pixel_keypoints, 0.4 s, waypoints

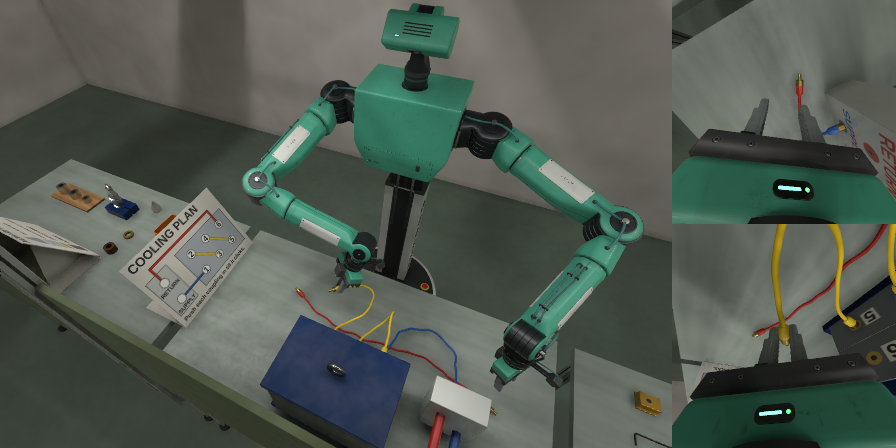R 11 214 1164, -34 70 63, 29 72 -63, 16. L 472 438 954, 9 77 63, -87 37 -32, 45. Base. Camera 1138, -2 -67 -74

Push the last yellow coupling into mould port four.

R526575455514614440519620451 L677699500 B500500500
